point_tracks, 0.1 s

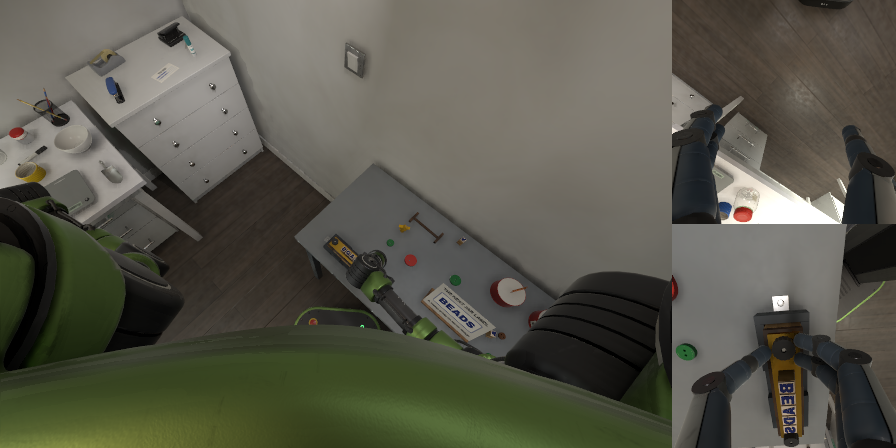R 122 175 969, 0 40 92, -68 68 -30, 24, tips 0 -23 145, 12 19 146, -12 18 145. L -721 99 789, 0 39 92, -8 92 -39, 126, tips 0 75 145, 12 -74 147, -12 -74 147. Base. Camera 1029, 0 -39 -92
0: (372.9, 262.3, 0.859)
1: (372.5, 266.7, 0.976)
2: (364.7, 275.6, 0.963)
3: (0.000, -0.023, 0.145)
4: (0.012, 0.019, 0.146)
5: (-0.012, 0.018, 0.145)
10: (51.5, 243.6, 0.679)
11: (80.1, 281.4, 0.761)
12: (101.5, 233.5, 0.818)
13: (0.000, 0.075, 0.145)
14: (0.012, -0.074, 0.147)
15: (-0.012, -0.074, 0.147)
base: (0.000, 0.000, 0.000)

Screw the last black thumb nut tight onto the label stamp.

0: (372.9, 262.8, 0.859)
1: (369.4, 266.0, 0.977)
2: (368.3, 276.5, 0.961)
3: (0.000, -0.019, 0.145)
4: (0.012, 0.016, 0.146)
5: (-0.012, 0.016, 0.146)
10: (51.6, 243.6, 0.679)
11: (80.2, 281.3, 0.761)
12: (101.5, 233.5, 0.818)
